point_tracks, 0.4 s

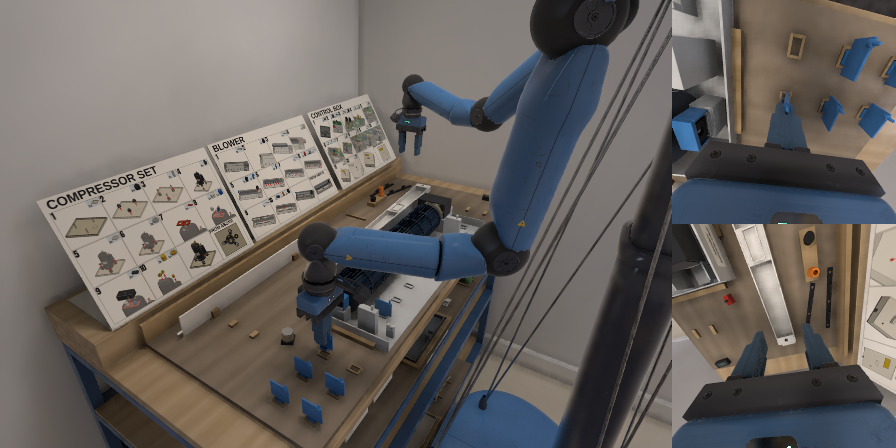R 266 -266 1505, 2 89 46, -79 -27 56, 51. L -28 232 864, 2 89 46, -56 39 -73, 2. Base. Camera 666, -2 -89 -46
0: (410.6, 115.8, 1.451)
1: (417.4, 150.9, 1.486)
2: (400.1, 147.7, 1.525)
10: (319.2, 287.7, 0.809)
11: (318.2, 338.0, 0.856)
12: (324.4, 331.8, 0.872)
base: (0.000, 0.000, 0.000)

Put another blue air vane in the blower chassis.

0: (410.7, 115.8, 1.451)
1: (417.5, 150.9, 1.486)
2: (400.1, 147.6, 1.525)
10: (330.7, 259.9, 0.790)
11: (329.4, 312.7, 0.838)
12: (335.0, 307.4, 0.853)
